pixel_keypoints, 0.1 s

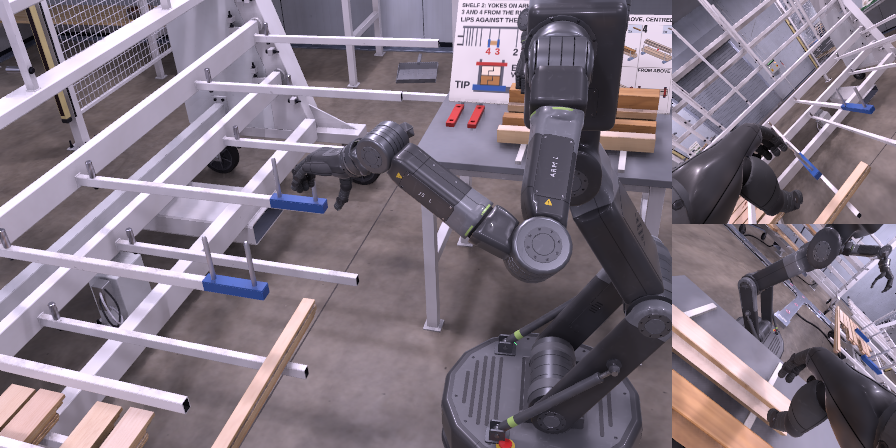R 582 -369 2174, 9 84 54, -25 54 -80, 46, tips 15 16 124, 23 77 126, 7 78 125, -10 41 66, -22 39 60. L -24 -60 1427, -18 69 70, 74 56 -37, 60, tips 15 -9 124, 21 -84 125, 4 -84 125, -12 -85 122, -27 -87 109. Base. Camera 1076, -10 -83 -54

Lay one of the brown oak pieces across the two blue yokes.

R697254499695306497694318501t500500500i500500500m500500500r500500499l500501500 L496385499501471500470438500 B466474466
